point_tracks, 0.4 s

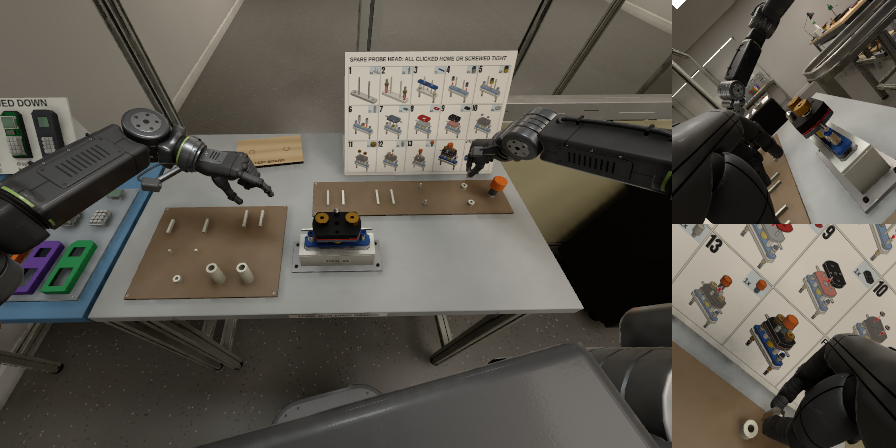R 341 -135 683, 0 59 81, 2 -81 59, 0, tips 12 30 104, 13 48 105, 6 37 54, -8 34 49, -18 32 45. L -165 -54 539, 43 58 69, -90 16 42, 46, tips 12 1 103, 13 -79 103, 5 -36 62, -8 -33 55, -18 -32 50. Base. Head -13 53. Camera 534, 0 -59 -80
0: (491.4, 128.3, 0.586)
1: (470.5, 172.4, 0.677)
2: (468.3, 166.9, 0.689)
3: (0.012, 0.030, 0.104)
4: (0.013, 0.048, 0.105)
5: (0.006, 0.037, 0.054)
6: (-0.008, 0.034, 0.049)
7: (-0.018, 0.032, 0.045)
10: (207.6, 149.6, 0.456)
11: (240.5, 199.1, 0.552)
12: (265.7, 192.5, 0.525)
13: (0.012, 0.001, 0.103)
14: (0.013, -0.079, 0.103)
15: (0.005, -0.036, 0.062)
16: (-0.008, -0.033, 0.055)
17: (-0.018, -0.032, 0.050)
base: (0.000, 0.000, 0.000)
head: (-0.228, 0.931)

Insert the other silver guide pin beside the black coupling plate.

0: (481.3, 111.2, 0.508)
1: (458.5, 163.6, 0.599)
2: (457.6, 157.7, 0.611)
3: (0.015, 0.051, 0.095)
4: (0.017, 0.027, 0.095)
6: (-0.009, 0.034, 0.049)
7: (-0.017, 0.032, 0.045)
10: (207.5, 149.6, 0.456)
11: (240.4, 199.1, 0.552)
12: (265.6, 192.5, 0.525)
13: (0.012, 0.001, 0.102)
16: (-0.008, -0.033, 0.054)
head: (-0.227, 0.930)
